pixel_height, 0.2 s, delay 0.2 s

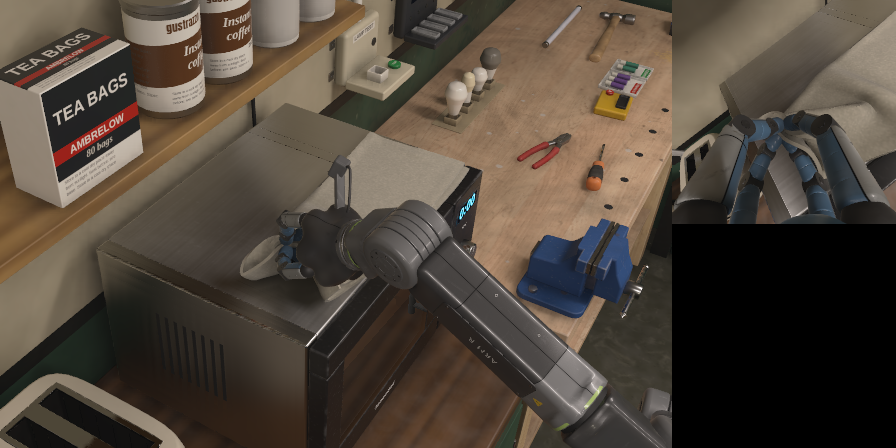R -33 734 883, -51 56 65, 63 76 -16, 3, tips 0 -10 145, 12 -2 145, -4 9 143, -11 0 144. Camera 1093, 2 62 78, 100 -3 0

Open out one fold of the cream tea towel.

R287265333509494500497t500509494i483502490m504486492r514500492
